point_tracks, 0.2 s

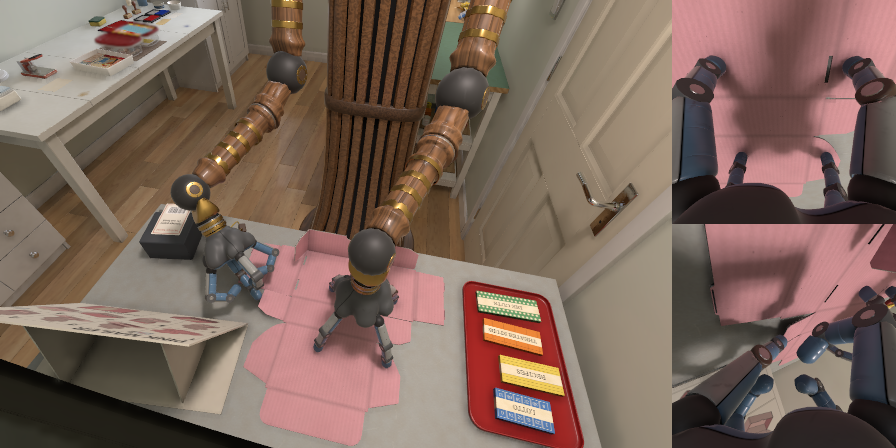R -195 170 792, 47 85 24, 54 -7 -84, 21, tips 0 -7 182, 34 0 132, 0 34 132, -34 0 132. L 52 235 772, -3 66 75, 84 -39 38, 195, tips 0 110 178, 110 1 179, 0 -110 179, -110 0 179. Base. Camera 751, 3 -66 -75
0: (229.1, 251.3, 0.763)
1: (252.9, 290.9, 0.809)
2: (258.5, 292.8, 0.775)
3: (0.000, -0.007, 0.182)
4: (0.034, 0.000, 0.132)
5: (0.000, 0.034, 0.132)
6: (-0.034, 0.000, 0.132)
10: (361.7, 296.3, 0.682)
11: (391.4, 299.1, 0.813)
12: (318.4, 344.6, 0.731)
13: (0.000, 0.110, 0.178)
14: (0.110, 0.001, 0.179)
15: (0.000, -0.110, 0.179)
16: (-0.110, 0.000, 0.179)
base: (0.000, 0.000, 0.000)

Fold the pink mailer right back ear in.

0: (234.1, 248.0, 0.748)
1: (259.2, 288.5, 0.790)
2: (264.1, 289.8, 0.762)
3: (0.000, 0.001, 0.178)
10: (361.3, 297.1, 0.696)
11: (390.8, 299.8, 0.827)
12: (318.7, 344.1, 0.745)
13: (0.000, 0.108, 0.179)
14: (0.110, 0.000, 0.178)
15: (0.002, -0.108, 0.179)
16: (-0.110, -0.001, 0.179)
